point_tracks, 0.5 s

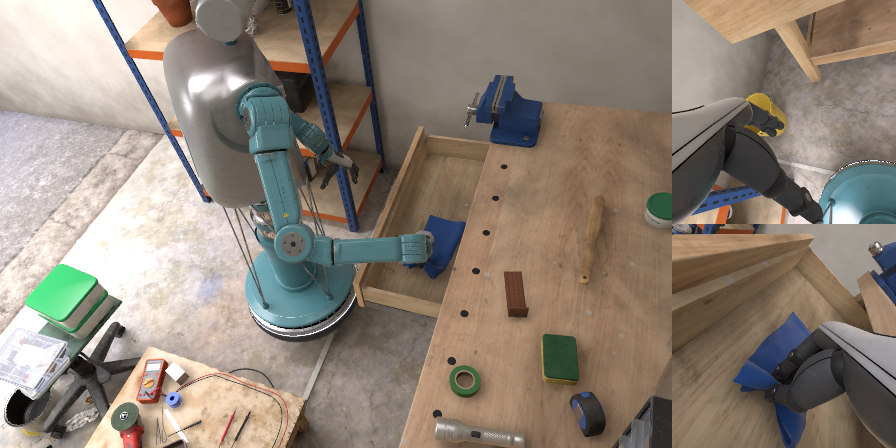R 240 100 1453, 17 63 76, 37 -75 54, 2, tips 15 31 125, 21 48 125, 4 48 125. L 11 -139 1762, -9 72 69, -92 21 -34, 96, tips 15 12 123, 21 -106 124, 4 -106 125. Camera 1960, -17 -63 -76
0: (419.2, 232.2, 1.362)
1: (420.2, 261.8, 1.447)
2: (422.4, 255.7, 1.459)
3: (0.015, 0.031, 0.125)
4: (0.021, 0.048, 0.125)
5: (0.004, 0.048, 0.125)
10: (341.8, 153.2, 1.679)
11: (322.4, 185.2, 1.743)
12: (353.8, 178.8, 1.782)
13: (0.015, 0.012, 0.123)
14: (0.021, -0.106, 0.124)
15: (0.004, -0.106, 0.125)

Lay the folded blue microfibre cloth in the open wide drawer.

0: (419.3, 232.1, 1.362)
1: (418.6, 266.4, 1.438)
2: (424.1, 251.0, 1.467)
3: (0.015, 0.022, 0.124)
4: (0.021, 0.073, 0.125)
5: (0.004, 0.070, 0.126)
10: (341.8, 153.2, 1.680)
11: (322.4, 185.2, 1.743)
12: (353.8, 178.8, 1.782)
